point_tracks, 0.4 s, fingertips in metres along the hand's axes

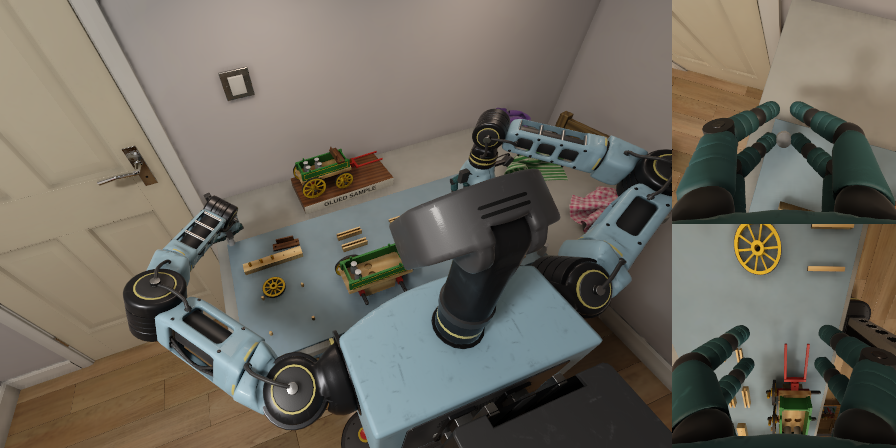R 352 -55 884, 8 67 73, 35 67 -65, 64, tips 19 -40 131, 19 41 131, -19 40 131, -19 -40 131. L -340 19 1028, -26 21 94, 82 -46 33, 9, tips 19 13 131, 19 -12 131, -19 -15 132, -19 15 132. Base. Camera 1629, -8 -67 -74
0: (479.2, 165.7, 0.796)
1: (459.1, 192.3, 0.911)
2: (478.7, 212.5, 0.856)
3 thumb: (0.019, -0.040, 0.131)
4 index: (0.019, 0.041, 0.131)
5 middle: (-0.019, 0.040, 0.131)
6 ring: (-0.019, -0.040, 0.131)
10: (221.6, 220.8, 0.914)
11: (228.4, 227.2, 1.032)
12: (219.7, 231.5, 1.023)
13 thumb: (0.019, 0.013, 0.131)
14 index: (0.019, -0.012, 0.131)
15 middle: (-0.019, -0.015, 0.132)
16 ring: (-0.019, 0.015, 0.132)
base: (0.000, 0.000, 0.000)

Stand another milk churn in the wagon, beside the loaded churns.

0: (479.2, 165.7, 0.795)
1: (459.2, 192.3, 0.911)
2: (478.7, 212.5, 0.856)
3 thumb: (0.019, -0.041, 0.131)
6 ring: (-0.019, -0.041, 0.131)
10: (221.3, 218.5, 0.907)
11: (228.4, 225.1, 1.026)
12: (219.2, 229.7, 1.016)
14 index: (0.019, -0.013, 0.131)
15 middle: (-0.019, -0.013, 0.131)
16 ring: (-0.019, 0.011, 0.131)
